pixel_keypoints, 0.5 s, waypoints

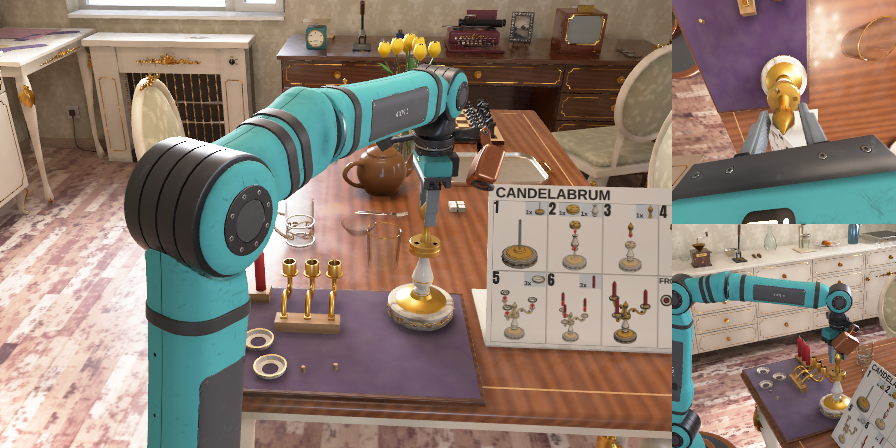R 167 -19 1124, 0 89 46, -6 -46 89, 40. Camera 730, 0 -89 -46

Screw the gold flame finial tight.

R595390500606487515574478486
